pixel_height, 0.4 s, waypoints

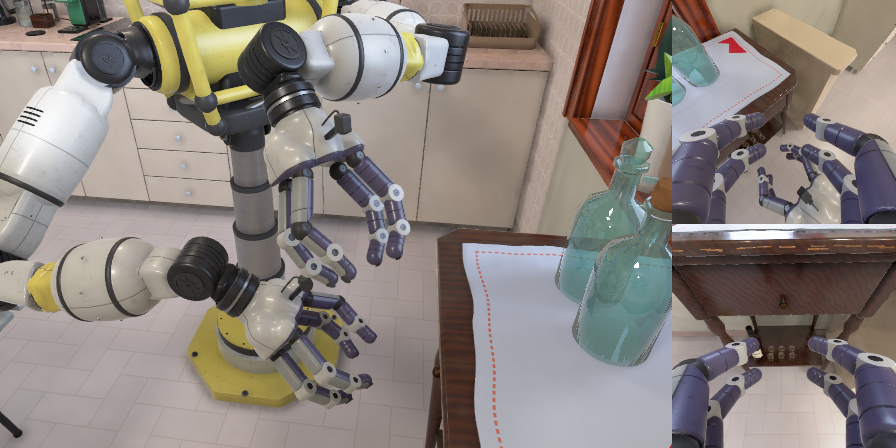R 34 733 644, 80 59 -11, -14 0 -99, 80, tips 29 -53 235, 29 53 235, -29 53 234, -29 -53 234. L 36 458 606, 40 74 -54, -81 0 -59, 62, tips 29 44 235, 29 -44 234, -29 -44 234, -29 44 235. Camera 771, 0 55 84, 100 0 0

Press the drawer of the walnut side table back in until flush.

done
